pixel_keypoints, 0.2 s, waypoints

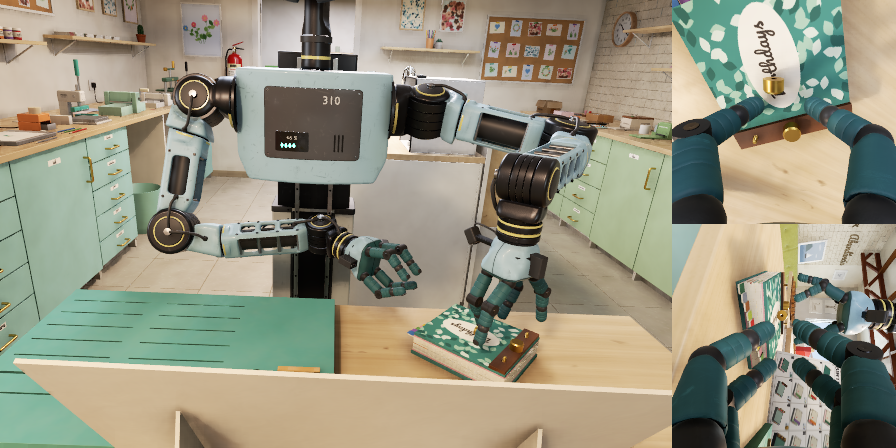R 129 103 841, 72 37 -59, 14 -91 -39, 13, tips 18 -14 131, 19 15 131, -19 15 131, -19 -14 131. L 253 147 700, -4 94 33, 86 -14 49, 31, tips 19 24 131, 19 -24 131, -19 -69 128, -19 68 128. Base. Camera 441, 4 -94 -33

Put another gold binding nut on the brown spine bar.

R520542500567591499570572501t500500500i500500500m500500500r500500500 L667546506666647504642658507t500500500i500500500m500498499r500502499 B500501500
